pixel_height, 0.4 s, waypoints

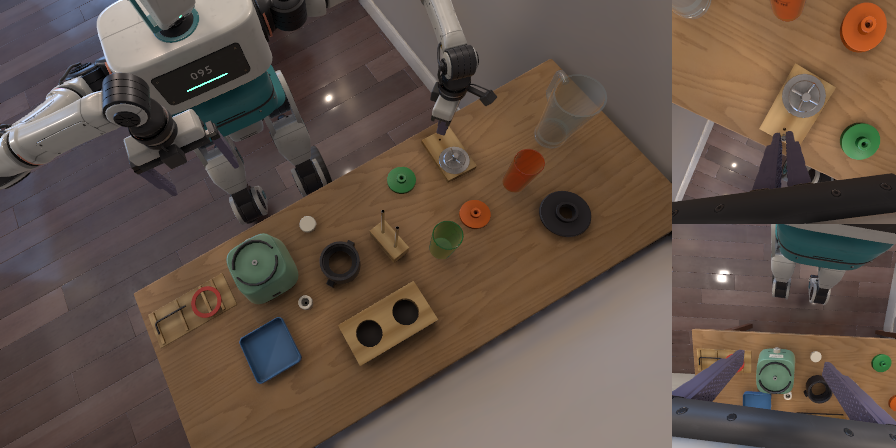R -360 729 354, 1 100 0, 92 0 40, 128. L 180 988 585, 0 100 0, -43 0 -90, 8. Base. Camera 1067, -11 95 31, 99 11 0

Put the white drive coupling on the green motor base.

R161192337500500501500 L447109165500500500497 B501500499
